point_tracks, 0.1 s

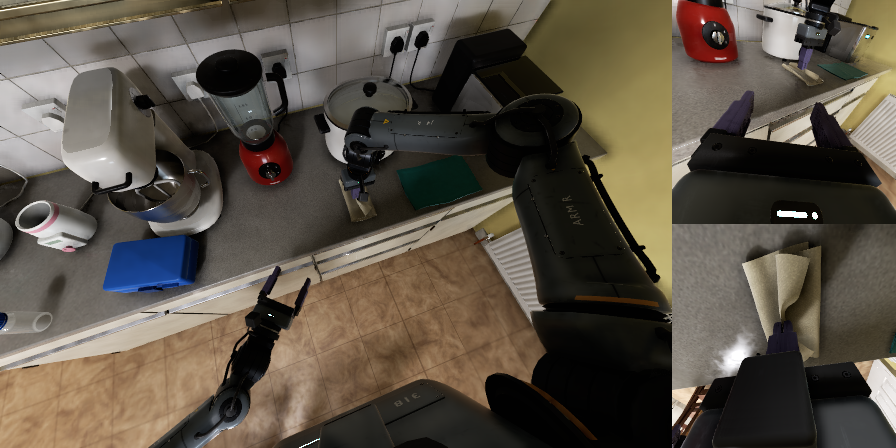R 65 -104 762, 0 38 92, 96 -26 11, 2. L -120 146 611, 35 -80 48, 94 32 -14, 80. Base. Camera 703, 0 -38 -92
0: (357.5, 171.4, 0.651)
1: (351.1, 193.2, 0.761)
2: (357.2, 191.6, 0.763)
10: (269.5, 321.0, 0.553)
11: (307.9, 283.0, 0.605)
12: (274.6, 269.9, 0.618)
base: (0.000, 0.000, 0.000)

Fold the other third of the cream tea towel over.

0: (357.6, 171.2, 0.651)
1: (345.8, 194.4, 0.758)
2: (362.5, 190.1, 0.765)
